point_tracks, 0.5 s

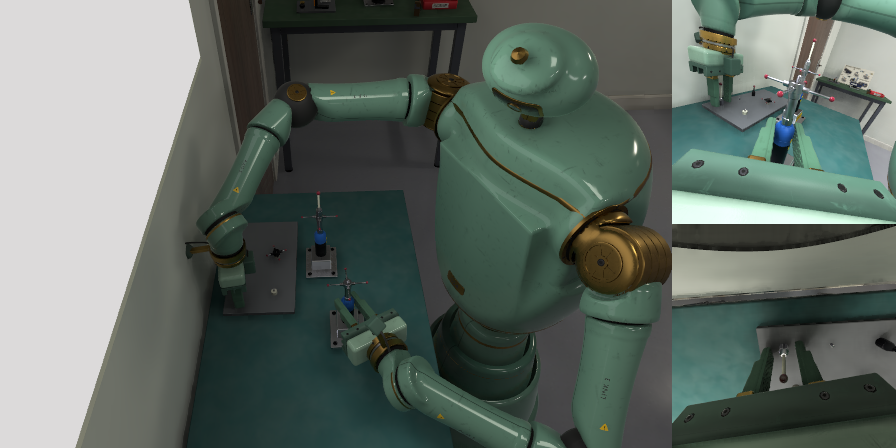R -205 149 1087, 1 71 70, -19 -69 70, 32. L 22 150 991, -48 -53 70, 87 -35 34, 24. Base. Camera 895, -1 -71 -70
0: (228.7, 255.6, 1.003)
1: (238.4, 303.6, 1.069)
2: (236.9, 284.3, 1.106)
10: (380.4, 345.0, 0.908)
11: (356.3, 296.9, 0.999)
12: (336.5, 305.9, 0.984)
base: (0.000, 0.000, 0.000)

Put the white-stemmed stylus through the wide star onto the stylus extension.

0: (228.6, 255.3, 1.003)
1: (237.8, 297.3, 1.080)
2: (237.2, 289.9, 1.094)
10: (380.2, 345.2, 0.908)
11: (350.8, 299.4, 0.995)
12: (341.6, 303.6, 0.988)
